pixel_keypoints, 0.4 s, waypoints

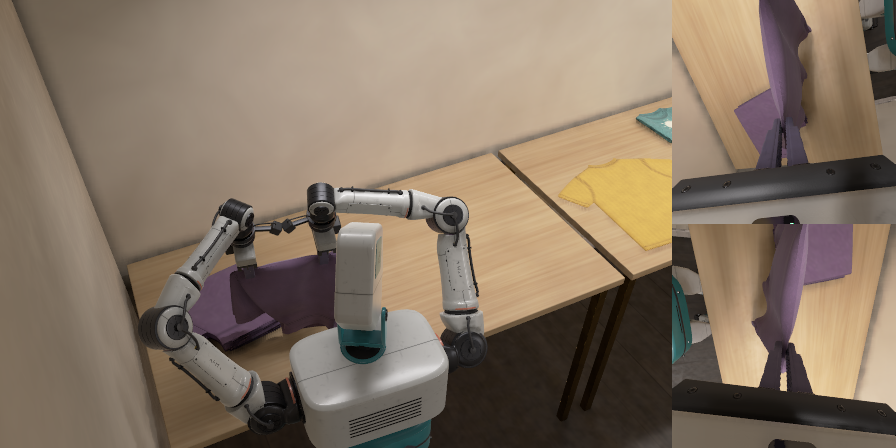R -35 86 1689, 0 55 84, -23 -81 53, 9. L -222 121 1665, 0 55 84, 22 82 -53, 8. Base. Camera 2278, -6 -75 -66

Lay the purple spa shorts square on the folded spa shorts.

R485511499486553501485543498 L408533499413574500412564498 B500500616
